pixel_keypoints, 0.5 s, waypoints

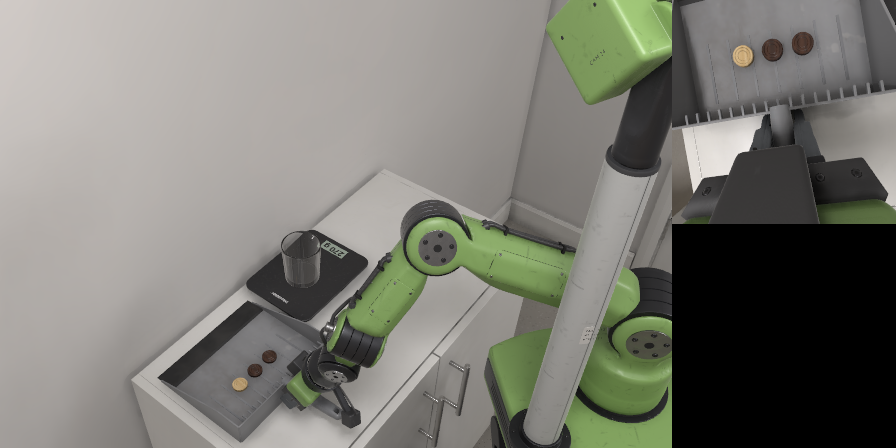R -72 301 1302, -36 45 82, 62 -53 57, 26. Camera 1128, 0 -74 -68

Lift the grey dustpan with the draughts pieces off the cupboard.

R481702479454739487461727475
